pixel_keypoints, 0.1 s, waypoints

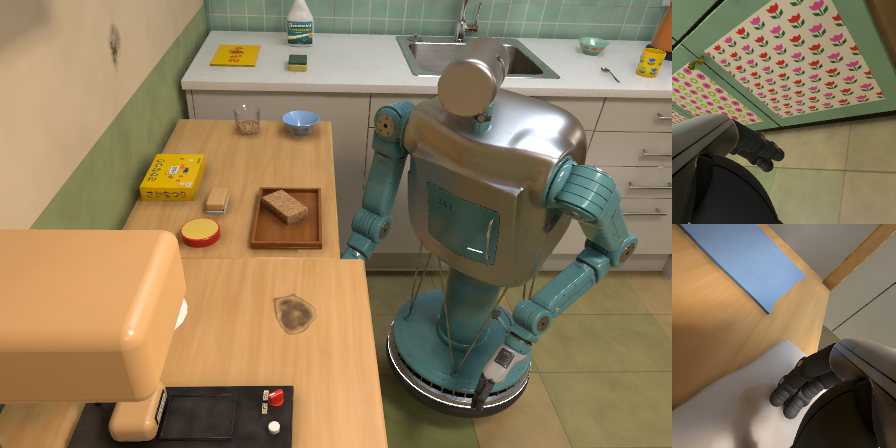R -62 329 1613, -3 81 59, 4 -58 81, 40, tips 15 19 124, 24 74 125, 6 75 125. L 381 419 1288, -3 82 58, 68 -40 61, 96, tips 15 12 123, 21 -106 124, 4 -106 125. Camera 1519, 3 -82 -58

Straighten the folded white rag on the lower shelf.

R482613503480663505482646500t499502500i500500500m500502501 L660700500661727500638768500
